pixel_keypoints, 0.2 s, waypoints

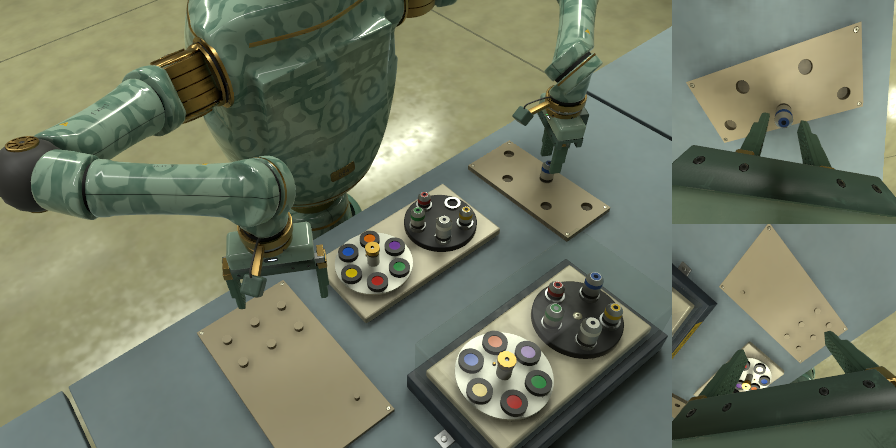R -77 99 893, 8 67 74, -99 14 -1, 108. L 418 -127 1212, 8 67 74, -10 -73 67, 40. Camera 1764, -8 -67 -74

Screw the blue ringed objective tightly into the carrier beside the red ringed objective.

R432521500 L723336508706393507717424508
